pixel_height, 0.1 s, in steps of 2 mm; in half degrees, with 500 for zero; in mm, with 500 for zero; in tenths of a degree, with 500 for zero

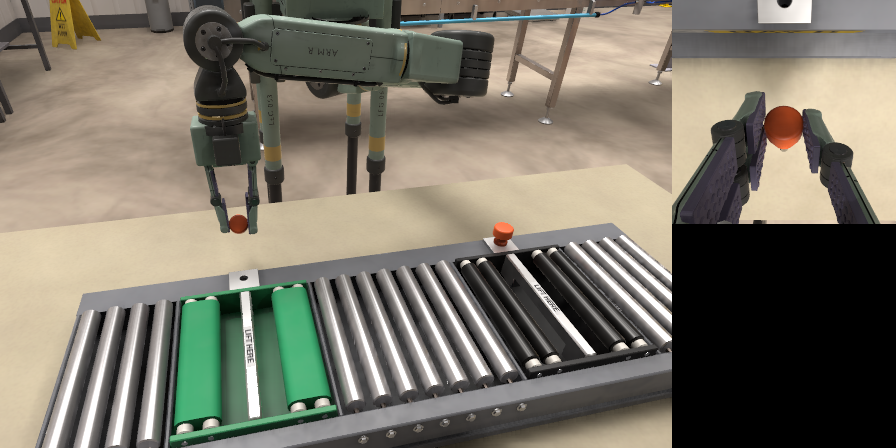R -141 390 559, 3 99 -11, -98 0 -21, 26. Base. Camera 1307, 0 58 81, 100 -1 0

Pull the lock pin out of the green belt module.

R238225449519500504490 B500500500
